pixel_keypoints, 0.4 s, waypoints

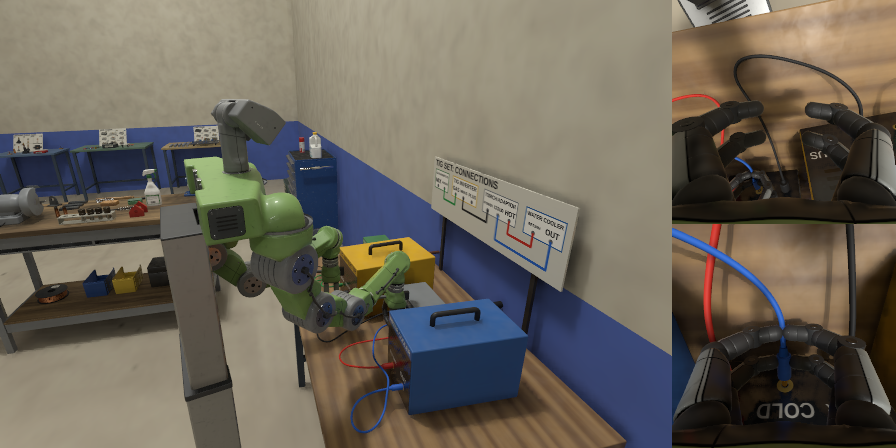R 210 372 1369, -1 94 34, -21 -33 92, 0, tips 18 -8 132, 18 7 131, -18 13 130, -18 -14 130. L -16 287 1404, 3 94 34, -5 -34 94, 40, tips 18 28 131, 18 -28 131, -18 -28 131, -18 28 131. Base. Camera 877, -2 -94 -35

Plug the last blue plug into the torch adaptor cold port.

R559606500558651500556646500t500521482i500470472m500472477r500529477 L494569500t500500500i500500500m500500500r500500500 B500500500
